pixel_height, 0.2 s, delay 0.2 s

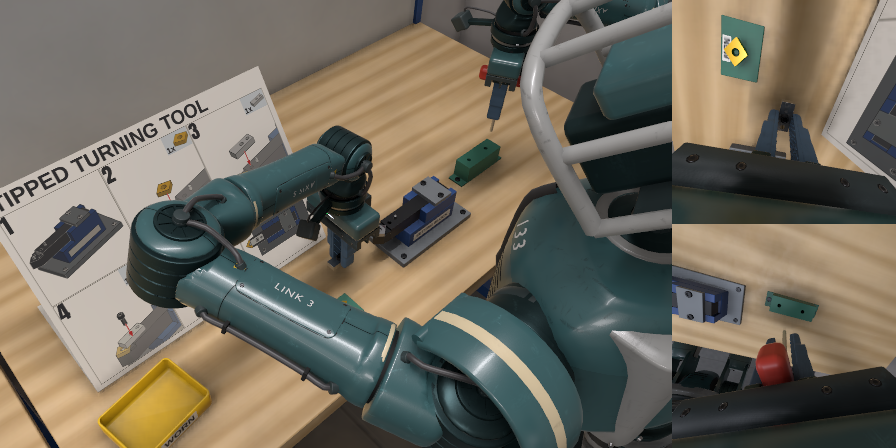R 271 626 836, 0 100 0, 33 0 94, 17. L 14 750 619, 0 100 0, -67 0 74, 16. Base. Camera 785, 0 74 67, 100 -1 0

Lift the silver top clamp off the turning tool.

R495106159500500500483 L340261014501500500514 B500500500
